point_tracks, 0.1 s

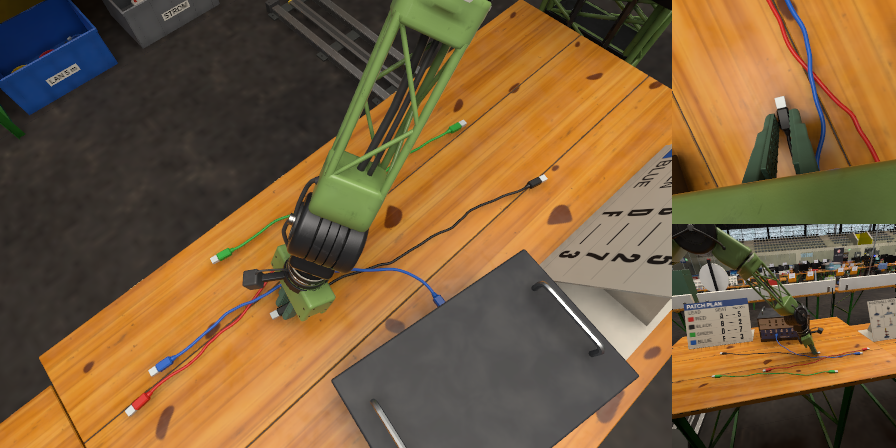R -90 151 731, -33 58 75, -49 -78 39, 15. Base. Camera 726, -4 -42 -91
0: (302.1, 276.3, 0.641)
1: (288.1, 318.0, 0.724)
2: (279.2, 300.6, 0.737)
base: (0.000, 0.000, 0.000)

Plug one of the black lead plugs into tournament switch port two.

0: (302.2, 276.2, 0.641)
1: (287.0, 315.6, 0.725)
2: (280.4, 302.7, 0.736)
